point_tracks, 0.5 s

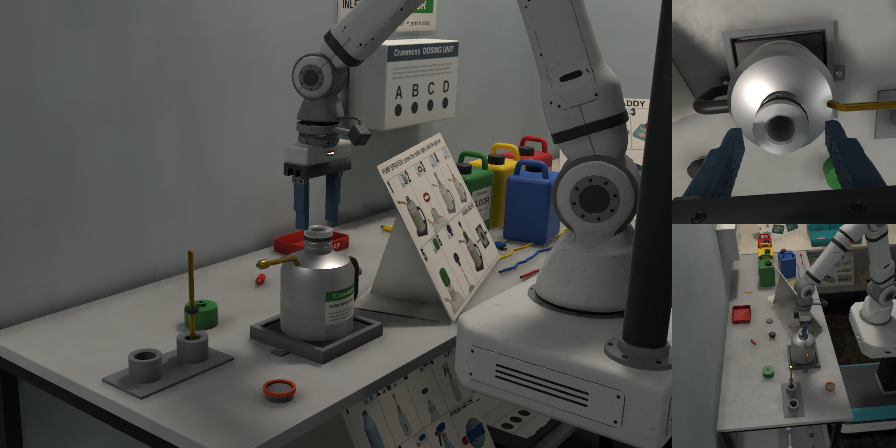R -30 -11 1351, -2 97 26, -63 19 -75, 62. Base. Camera 1309, 2 -96 -26
0: (317.7, 141.8, 1.320)
1: (332.4, 211.8, 1.382)
2: (299.2, 221.2, 1.320)
base: (0.000, 0.000, 0.000)

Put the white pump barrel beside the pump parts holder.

0: (317.5, 151.0, 1.323)
1: (332.5, 220.3, 1.386)
2: (299.4, 230.3, 1.324)
